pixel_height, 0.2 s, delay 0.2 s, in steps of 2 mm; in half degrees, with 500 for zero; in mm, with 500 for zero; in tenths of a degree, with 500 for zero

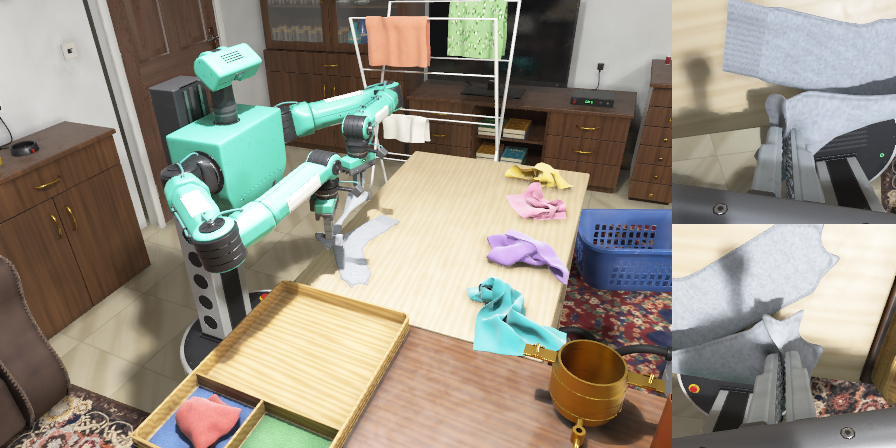R -69 762 1250, 0 100 0, -15 0 -99, 4. L 23 764 1515, 0 100 1, -73 0 -69, 5. Base. Camera 1668, -3 51 86, 100 7 0

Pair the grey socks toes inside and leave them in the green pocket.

R335243438500500500503 L364198437500500500502 B500500500
